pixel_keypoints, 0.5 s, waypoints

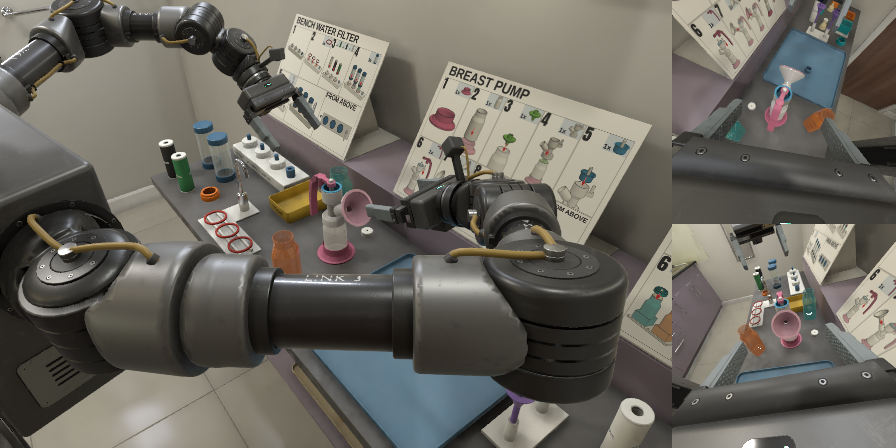R 109 -46 843, -54 -11 84, 80 -40 46, 110. L -85 -186 1008, 60 80 -2, -65 48 -58, 110. Base. Camera 710, -6 -81 -59

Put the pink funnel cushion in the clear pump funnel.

done
